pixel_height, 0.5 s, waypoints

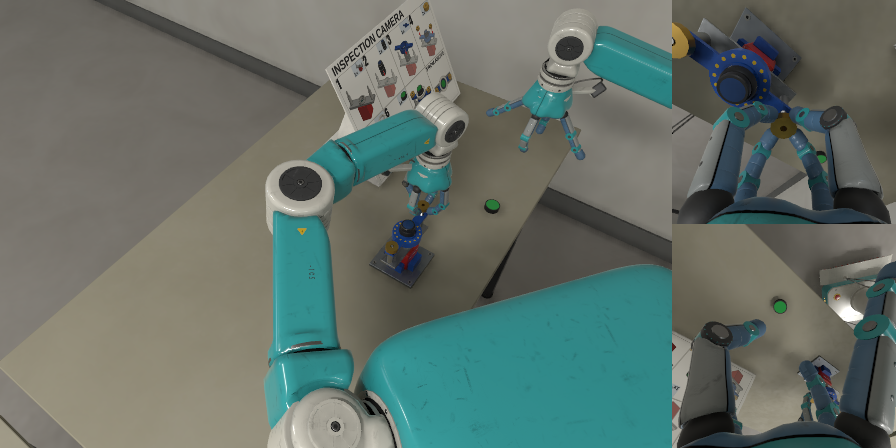R 379 677 751, 0 100 0, -64 0 -77, 50, tips 0 -32 123, 93 0 111, 0 32 123, -95 0 110. L 170 768 658, 0 100 0, -75 0 66, 19, tips 0 16 123, 17 0 123, 0 -16 123, -16 0 123. Camera 897, 0 78 62, 100 0 0

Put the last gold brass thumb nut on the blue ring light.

R532136220500500500501t500500500i503500497m500500500r498500499 L422205124500500500485t500492496i487500494m500513493r511500495
